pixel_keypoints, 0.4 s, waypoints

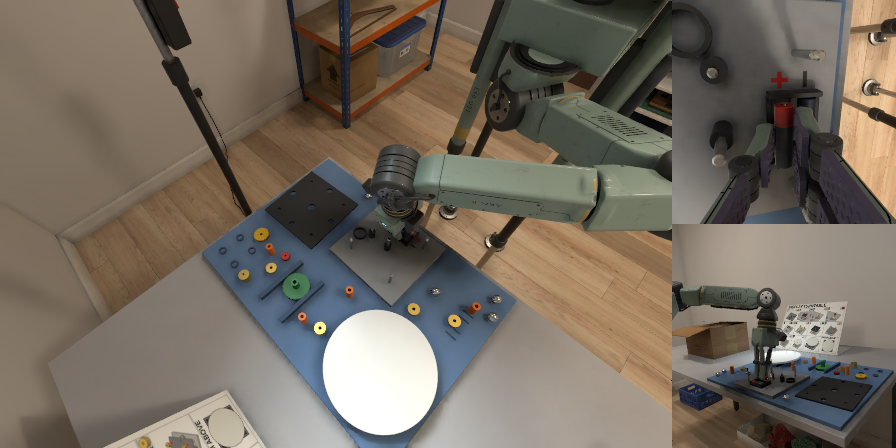R 146 13 696, 22 36 91, 69 -72 12, 13. Base. Camera 666, -4 -52 -85

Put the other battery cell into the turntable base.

R560476506560514506567502505
